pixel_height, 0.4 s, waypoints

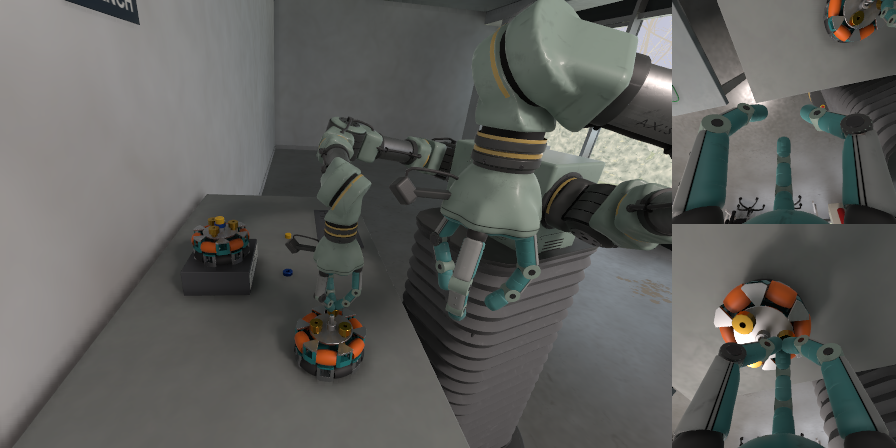R 25 407 524, 0 100 0, 65 1 76, 0, tips 0 -10 145, 6 2 144, -6 2 144. L 164 212 302, 0 100 -1, -40 0 91, 44, tips 0 30 146, 26 -15 147, -26 -15 147. Base. Camera 513, 3 41 91, 100 -7 0

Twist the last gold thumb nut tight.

R334302103500627500500t500507497i492497496m507497496 L465293301500500500501t500500501i500501500m500500500 B500500500
